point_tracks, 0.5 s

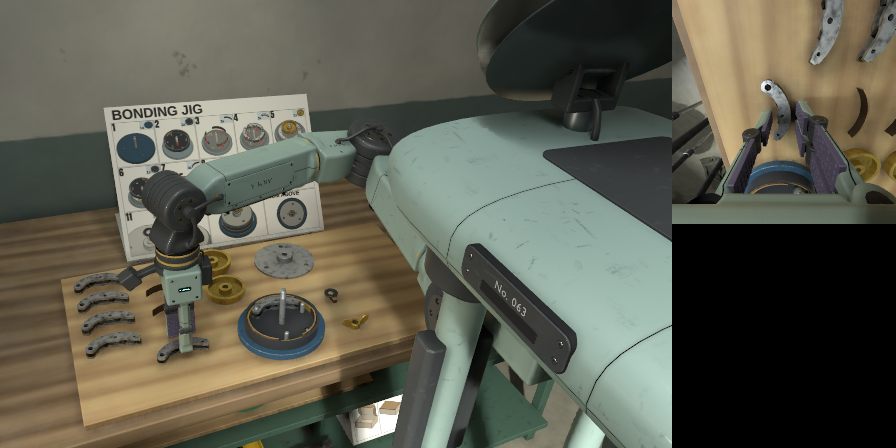R -245 175 981, -8 85 53, -38 -51 77, 29. Base. Camera 726, 8 -85 -52
0: (178.3, 272.1, 0.918)
1: (185.4, 342.6, 0.962)
2: (179.5, 322.5, 1.000)
base: (0.000, 0.000, 0.000)

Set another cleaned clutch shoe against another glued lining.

0: (178.3, 276.4, 0.922)
1: (185.6, 346.4, 0.966)
2: (179.7, 326.3, 1.004)
